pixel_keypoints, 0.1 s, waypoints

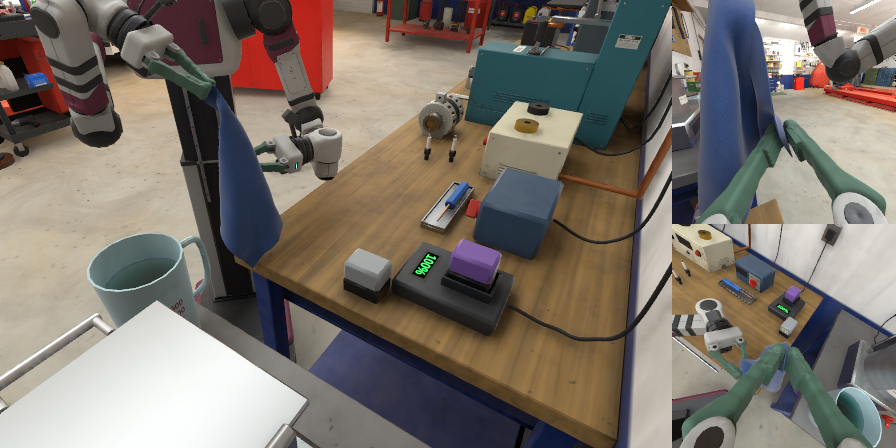R -221 -229 659, 79 56 22, -18 56 -81, 2. L -195 -125 815, -83 29 -47, -52 -69 50, 1. Camera 1453, 0 -81 -59

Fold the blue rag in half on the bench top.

R304224499370293496366297503 L457390501405405499408412503
